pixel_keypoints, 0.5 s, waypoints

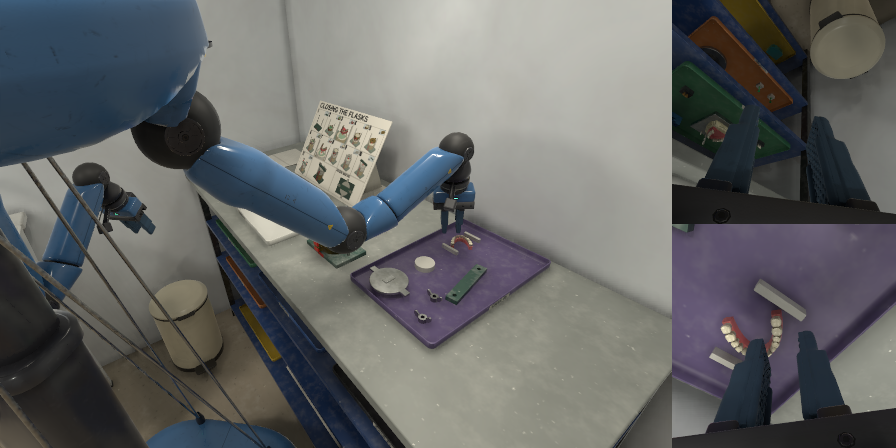R 302 7 937, 14 78 60, -98 2 21, 24. L -567 12 1052, 12 55 82, -98 -6 18, 38. Base. Camera 580, -6 -85 -52

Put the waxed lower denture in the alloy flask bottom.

R641449509642510501626511494 L283468500 B500500500
